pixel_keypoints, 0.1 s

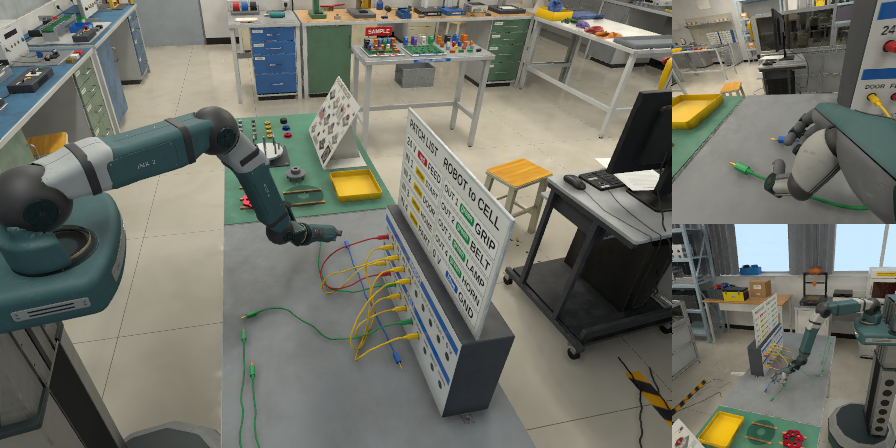R -40 36 1367, -2 15 99, 100 2 1, 14, tips 17 27 107, 17 68 108, 6 43 74. Base. Camera 889, 1 -81 -58

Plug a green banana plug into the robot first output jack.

R486516512480523511494522511t500500500i500500500m500500499 B500500500
